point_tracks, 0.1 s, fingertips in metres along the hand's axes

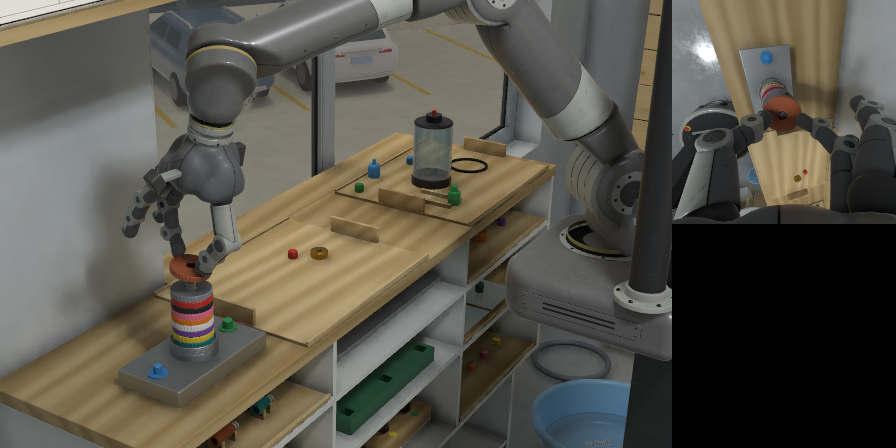R -196 37 1507, -19 85 49, -73 -46 51, 31, tips 0 -28 176, 30 94 176, 0 27 178, -30 102 174. Base. Camera 812, 1 -92 -39
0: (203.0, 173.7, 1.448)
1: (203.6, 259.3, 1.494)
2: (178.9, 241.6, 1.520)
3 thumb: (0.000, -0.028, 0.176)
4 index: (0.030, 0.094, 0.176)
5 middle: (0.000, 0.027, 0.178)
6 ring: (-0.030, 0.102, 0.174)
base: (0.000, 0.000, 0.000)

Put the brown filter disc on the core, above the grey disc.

0: (201.0, 173.5, 1.450)
1: (200.3, 257.0, 1.499)
2: (182.6, 245.0, 1.518)
3 thumb: (0.000, -0.018, 0.173)
5 middle: (0.000, 0.010, 0.173)
6 ring: (-0.030, 0.101, 0.174)
